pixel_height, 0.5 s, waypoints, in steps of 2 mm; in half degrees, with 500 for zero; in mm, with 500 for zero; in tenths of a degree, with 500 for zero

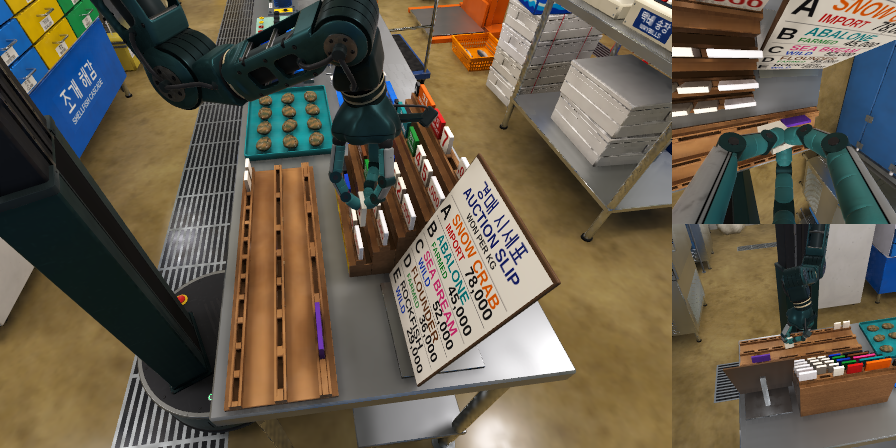R 36 392 396, 1 92 -40, -39 -37 -85, 3, tips 0 -7 150, 7 4 150, -13 8 152. Base. Camera 1411, -2 75 66, 100 3 0

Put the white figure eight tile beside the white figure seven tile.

R421148527501500500501t500514491i483490487m525486483 B500500500
